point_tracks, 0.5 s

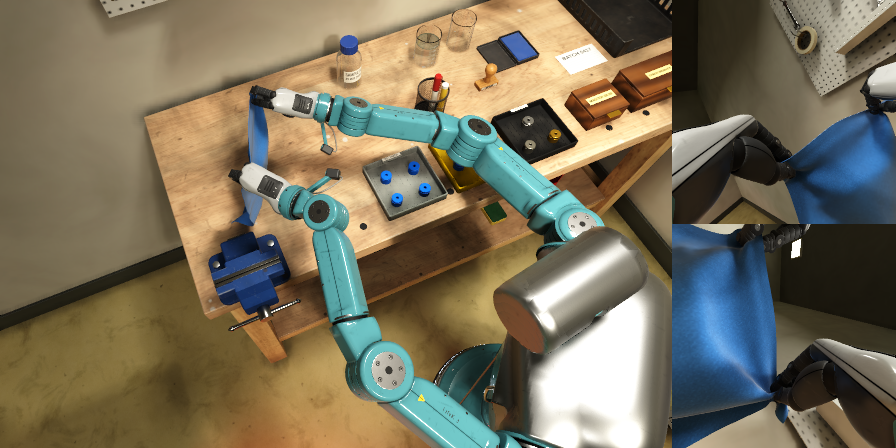R -176 -279 1063, -80 -28 54, -55 -4 -83, 0, tips 11 42 124, 22 48 125, 2 52 127. L -183 -94 972, -47 -10 87, 77 43 47, 0, tips 12 -42 124, 21 -48 125, 5 -51 125. Camera 1919, -3 -45 -89
0: (296.8, 105.9, 0.998)
1: (259.3, 99.2, 1.071)
2: (253.2, 96.9, 1.054)
3: (0.011, 0.042, 0.124)
4: (0.022, 0.048, 0.125)
5: (0.002, 0.052, 0.127)
10: (265.6, 178.4, 0.867)
11: (249.3, 179.4, 0.976)
12: (240.9, 174.7, 0.967)
13: (0.012, -0.042, 0.124)
14: (0.021, -0.048, 0.125)
15: (0.005, -0.051, 0.125)

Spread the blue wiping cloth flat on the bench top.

0: (325.6, 112.6, 1.032)
1: (288.8, 115.9, 1.114)
2: (283.0, 113.2, 1.098)
3: (0.020, 0.078, 0.105)
4: (0.018, 0.023, 0.111)
5: (0.006, 0.035, 0.118)
10: (302.4, 184.6, 0.910)
11: (284.3, 194.2, 1.020)
12: (276.1, 189.8, 1.012)
13: (0.020, -0.080, 0.104)
14: (0.018, -0.024, 0.111)
15: (0.005, -0.038, 0.118)
